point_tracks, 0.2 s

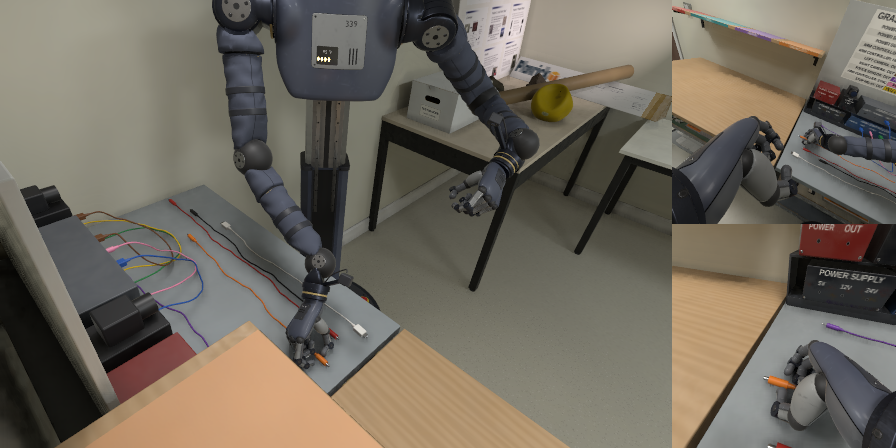R -39 311 909, 32 92 21, -71 38 -59, 10, tips 18 29 106, 17 65 108, 6 43 75, -10 40 66, -22 39 60. L 261 -47 924, -80 45 40, 8 -58 81, 13, tips 17 -27 107, 17 -67 108, 6 -44 74, -10 -40 66, -21 -39 60. Base. Camera 786, 6 -81 -59
0: (299.7, 314.0, 0.885)
1: (322.6, 356.9, 0.918)
2: (312.8, 364.6, 0.901)
3: (0.018, 0.029, 0.106)
4: (0.017, 0.065, 0.108)
5: (0.006, 0.043, 0.075)
6: (-0.010, 0.040, 0.066)
7: (-0.022, 0.039, 0.060)
10: (499.1, 176.5, 0.876)
11: (447.7, 198.8, 0.938)
12: (450.0, 206.6, 0.911)
13: (0.017, -0.027, 0.107)
14: (0.017, -0.067, 0.108)
15: (0.006, -0.044, 0.074)
16: (-0.010, -0.040, 0.066)
17: (-0.021, -0.039, 0.060)
base: (0.000, 0.000, 0.000)

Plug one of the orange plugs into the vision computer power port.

0: (299.8, 314.4, 0.885)
1: (321.4, 358.2, 0.917)
2: (314.0, 364.0, 0.903)
3: (0.018, 0.034, 0.106)
4: (0.018, 0.060, 0.108)
6: (-0.010, 0.040, 0.067)
7: (-0.021, 0.040, 0.059)
15: (0.006, -0.044, 0.075)
16: (-0.010, -0.040, 0.067)
